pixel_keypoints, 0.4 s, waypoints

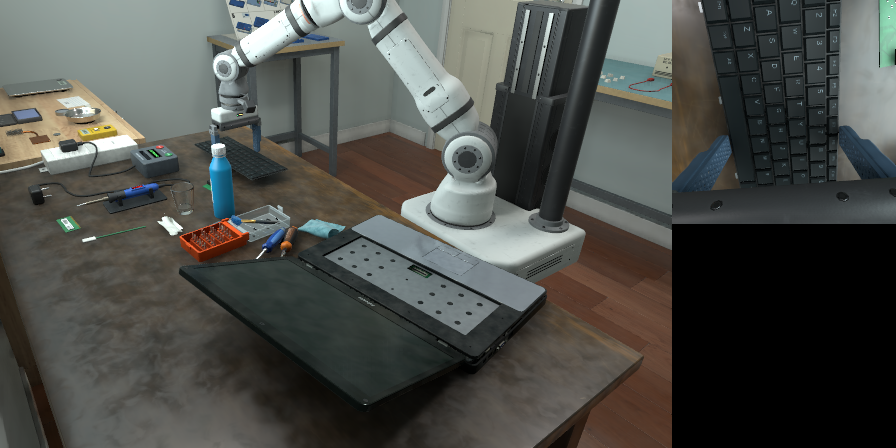R -260 -191 1371, -2 87 49, -76 31 -57, 107. Base. Camera 546, 2 -87 -49

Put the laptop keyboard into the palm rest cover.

R415310442438373444398388445 B500500500
